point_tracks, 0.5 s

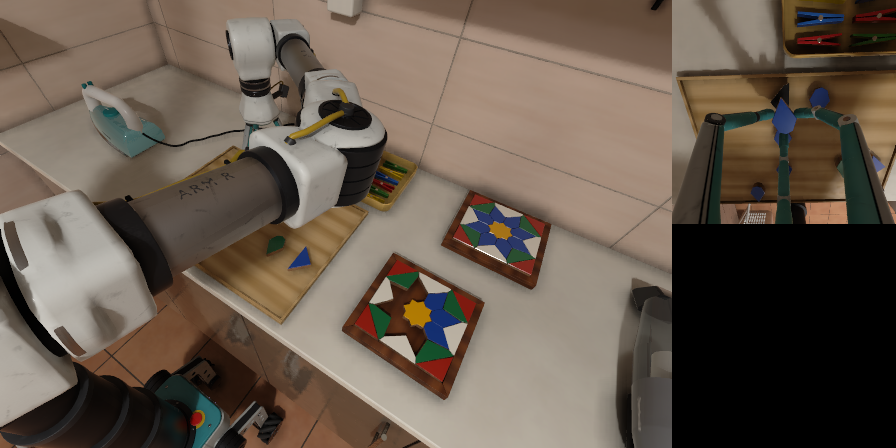R -172 -141 796, -5 64 77, 43 71 -56, 35, tips 0 -23 199, 21 12 200, -22 12 199. Base. Camera 598, 5 -64 -76
0: (260.5, 125.1, 0.704)
1: (263.2, 160.3, 0.812)
2: (270.1, 173.7, 0.781)
3: (0.000, -0.023, 0.199)
4: (0.021, 0.012, 0.200)
5: (-0.022, 0.012, 0.199)
base: (0.000, 0.000, 0.000)

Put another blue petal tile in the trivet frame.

0: (303.4, 152.5, 0.648)
1: (300.8, 189.2, 0.750)
2: (308.5, 199.8, 0.728)
3: (0.000, -0.020, 0.198)
4: (0.014, 0.009, 0.198)
5: (-0.016, 0.010, 0.198)
